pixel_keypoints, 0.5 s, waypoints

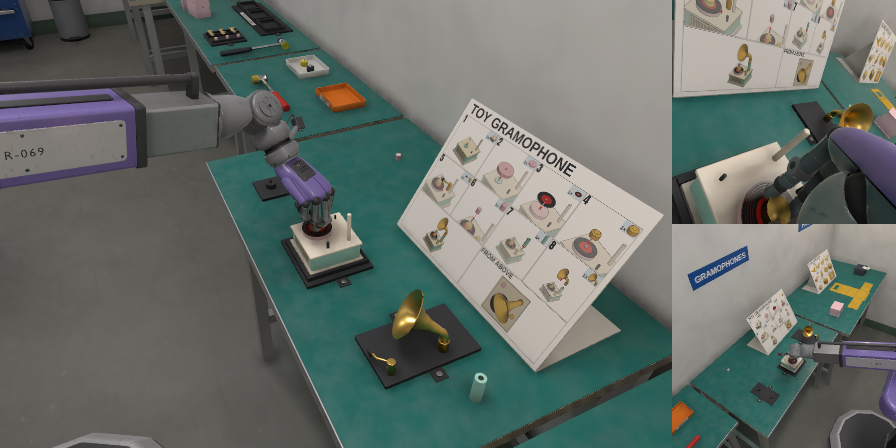R -38 -7 991, 1 78 62, 80 37 -48, 11, tips 11 34 121, 27 60 122, 1 59 121, -8 30 75, -17 31 66. Base. Camera 692, -1 -79 -62

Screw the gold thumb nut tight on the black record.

R477415500478489500481499499t506515495i496493498m505496499r500498493l501499493 B500500500
